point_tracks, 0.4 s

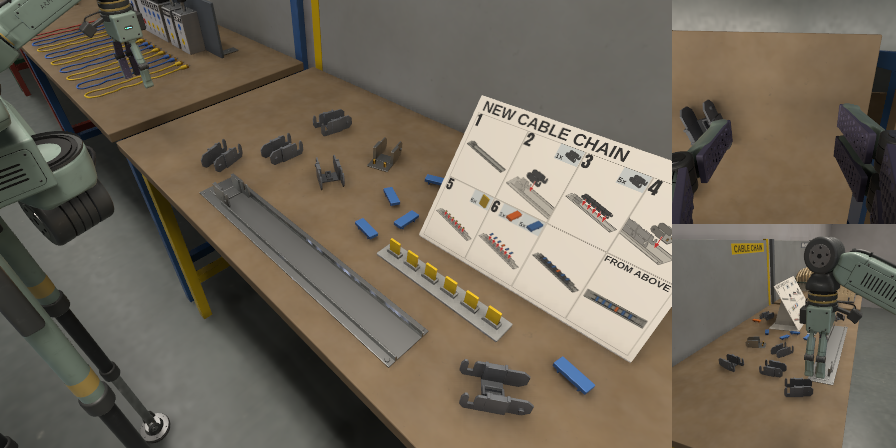R -474 -357 1041, 4 74 67, -67 -48 56, 80. Base. Camera 643, -4 -74 -67
0: (120.0, 22.7, 0.960)
1: (147.4, 81.1, 1.013)
2: (130.1, 69.2, 1.069)
base: (0.000, 0.000, 0.000)

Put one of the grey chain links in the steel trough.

0: (120.1, 22.7, 0.960)
1: (147.5, 81.1, 1.012)
2: (130.2, 69.2, 1.069)
base: (0.015, 0.023, -0.011)
